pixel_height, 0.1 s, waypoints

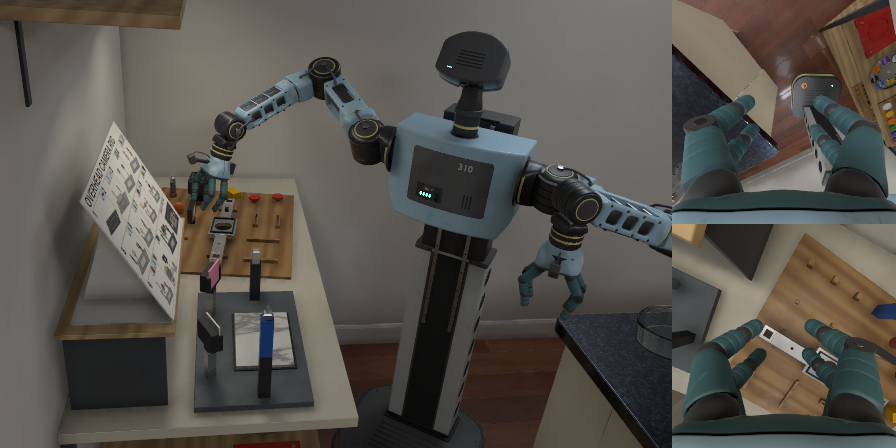R -290 787 1587, -27 94 -20, -58 0 82, 42, tips 19 -29 131, 19 29 131, -19 29 131, -19 -29 131. L 479 679 1047, 0 100 0, -89 0 46, 60, tips 19 38 131, 19 -38 131, -19 -37 131, -19 38 131. Base. Camera 978, 4 46 89, 100 -9 0

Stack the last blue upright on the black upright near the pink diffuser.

R187193171499530503499t500501500i500499500m500500500r500501500 L546301300500500500501t500500500i500501500m500500500r500500500 B500500500
